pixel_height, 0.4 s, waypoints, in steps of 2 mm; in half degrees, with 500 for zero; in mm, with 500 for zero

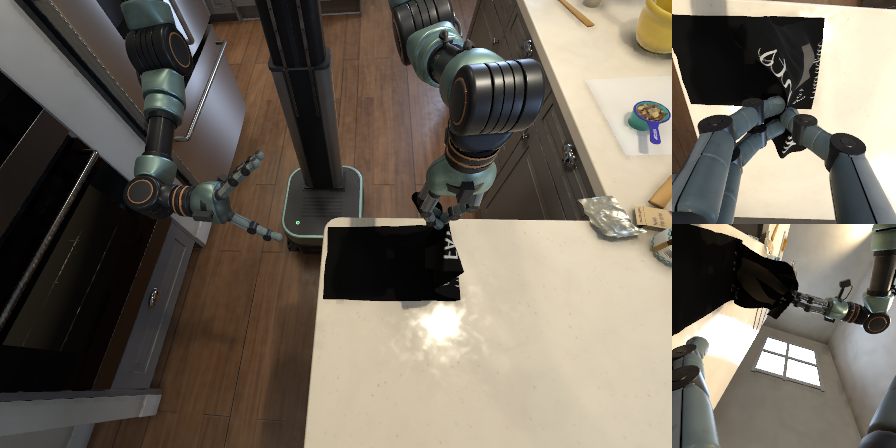R -164 474 295, 99 8 -10, 11 -94 33, 126, tips 0 -78 144, 12 104 128, -12 103 128. L 143 460 253, 0 100 -3, 100 0 -6, 0, tips 0 5 146, 12 -7 147, -12 -6 148. Camera 1586, -8 88 47, 100 9 0

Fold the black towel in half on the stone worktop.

R270207556500500500500t500500501i500500500m500500500 L442214565500499501500t500486493i500510496m500513494
